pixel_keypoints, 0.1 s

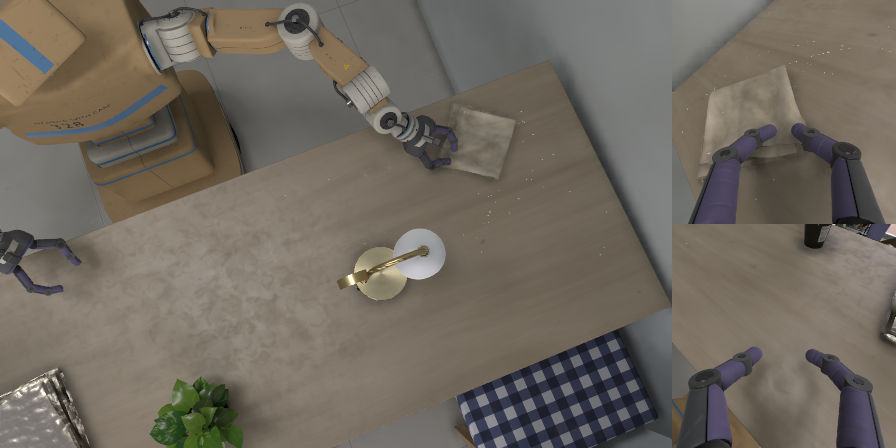R -592 110 1097, 62 47 63, -51 85 -14, 50, tips 0 -33 146, 0 33 146. L 272 -168 1202, 75 28 61, -43 90 12, 16, tips 0 17 146, 0 -16 147. Camera 1937, 0 -17 -99

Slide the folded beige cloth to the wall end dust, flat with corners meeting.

R175537500241551500220596500t500500500i500500500 L582358494610398495618374495t500501501i500500500
